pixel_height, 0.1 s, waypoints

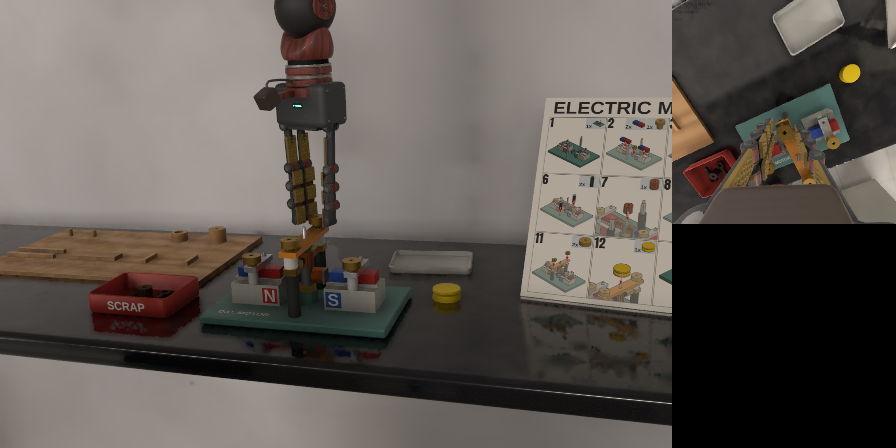R -40 244 1011, 0 100 0, 77 0 -64, 33. Camera 376, -1 26 97, 100 5 0

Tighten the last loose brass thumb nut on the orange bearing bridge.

R316209132501443500500
